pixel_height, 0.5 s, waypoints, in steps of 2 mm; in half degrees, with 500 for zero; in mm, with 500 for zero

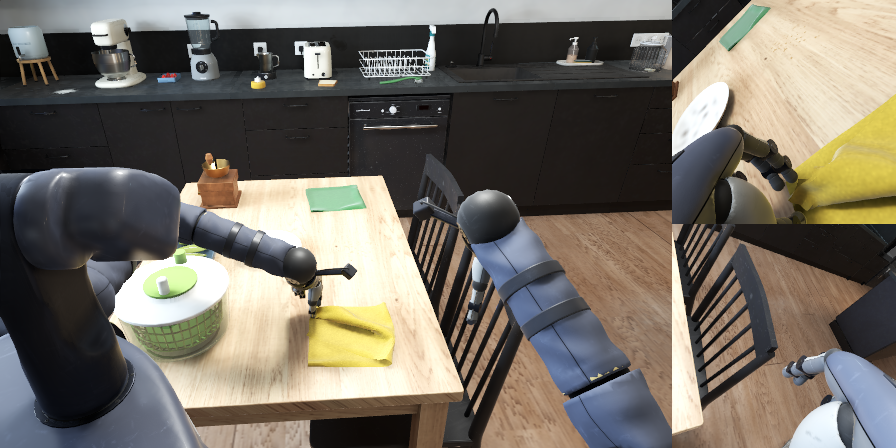R 242 465 576, 0 100 0, 66 0 75, 96, tips 15 -12 123, 24 105 124, 6 106 125, -10 40 66, -21 39 60. L -63 704 848, 0 100 1, -4 1 -100, 26, tips 15 -26 124, 24 -67 126, 7 -68 125, -10 -40 66, -21 -39 60. Camera 1488, -1 49 87, 100 1 0

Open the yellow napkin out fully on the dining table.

R489297512t500500500i500500500m499500500r500500500l500500500 L313306392500500500485t500493500i500511500m500508500r500500500l500500500
